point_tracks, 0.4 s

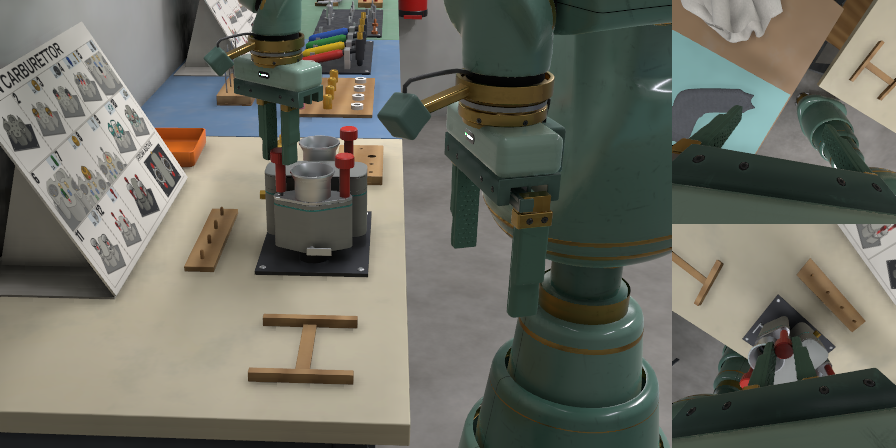R -73 -93 1139, 1 91 41, -78 -25 58, 23. L 122 31 690, 1 92 40, -22 -39 89, 110. Base. Camera 529, -1 -92 -40
0: (275.8, 59.4, 1.090)
1: (291.4, 154.5, 1.127)
2: (266.6, 147.6, 1.152)
10: (500.9, 115.3, 0.642)
11: (461.3, 229.7, 0.748)
12: (524.4, 301.7, 0.632)
base: (0.000, 0.000, 0.000)

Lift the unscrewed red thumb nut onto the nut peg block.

0: (275.3, 56.9, 1.089)
1: (289.2, 151.6, 1.127)
2: (267.9, 145.9, 1.148)
10: (500.9, 115.3, 0.642)
11: (461.2, 229.7, 0.748)
12: (524.3, 301.7, 0.632)
